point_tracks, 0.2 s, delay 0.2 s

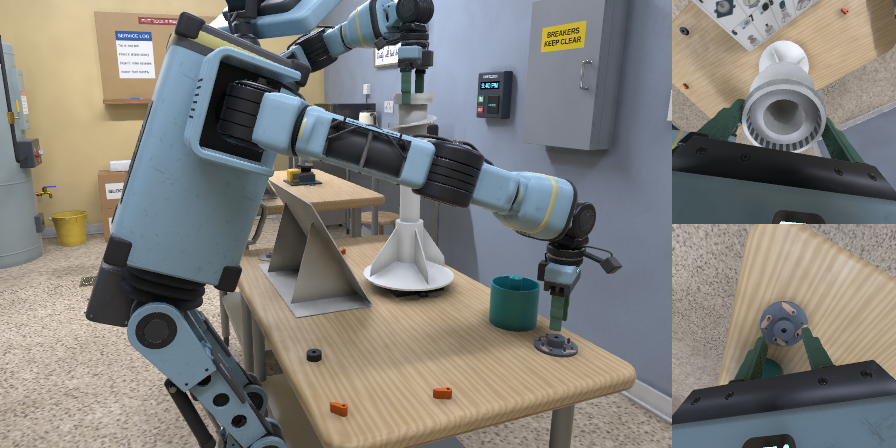R 443 189 1027, 1 97 24, -56 20 -80, 48. L 190 -309 1278, 1 97 24, 41 -22 89, 103. Base. Camera 494, -1 -97 -24
0: (563.7, 260.5, 0.999)
1: (561.3, 312.2, 1.055)
2: (554.1, 324.3, 1.000)
10: (413.1, 47.2, 1.249)
11: (418.4, 98.0, 1.332)
12: (404.7, 98.5, 1.224)
base: (0.000, 0.000, 0.000)

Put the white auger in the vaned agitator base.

0: (563.5, 260.7, 0.999)
1: (561.1, 312.4, 1.055)
2: (553.9, 324.4, 1.000)
10: (413.0, 50.8, 1.252)
11: (417.9, 101.3, 1.330)
12: (405.1, 102.0, 1.231)
